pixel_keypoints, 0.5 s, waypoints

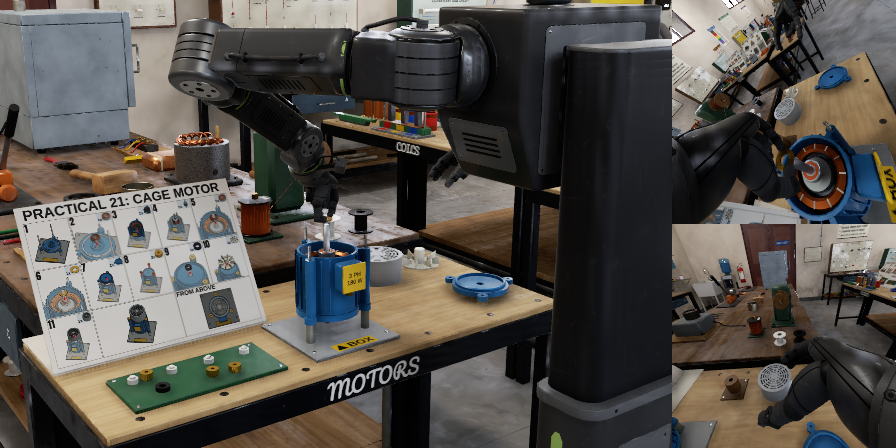R 219 -94 1794, -67 74 2, -26 -26 93, 66, tips 13 0 105, 19 79 106, 6 79 105, -8 34 55, -18 33 50. L -18 -6 1616, 2 95 30, -35 28 -89, 11, tips 14 -22 91, 15 -54 92, 5 -37 54, -8 -35 49, -18 -34 44. Base. Camera 1412, -1 -96 -27

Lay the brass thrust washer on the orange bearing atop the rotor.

R643366500613438499596424502t500500500i500500500m500500500r500500500l500500499 L490407502489503505492498498t500497498i501505498m500500500r500501501l500500501 B500500500
